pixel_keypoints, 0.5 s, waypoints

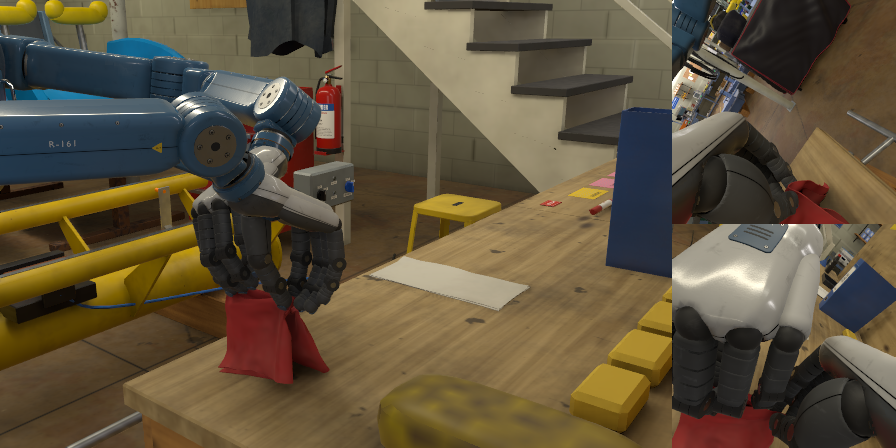R -66 100 958, 3 96 29, 73 -22 65, 0, tips 24 63 174, 31 82 179, 6 77 177, -17 75 173, -39 78 155. L -139 83 1026, 17 98 0, 74 -13 65, 0, tips 22 -61 174, 30 -80 178, 6 -77 177, -18 -75 172, -39 -77 155. Camera 1345, -1 -96 -28

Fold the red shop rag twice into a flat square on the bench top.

R432459467430593467444585471t500515494i499485495m501497498r500500500l500499500 L374442469396563471381567467t500494499i499508497m500502500r500501500l500500500
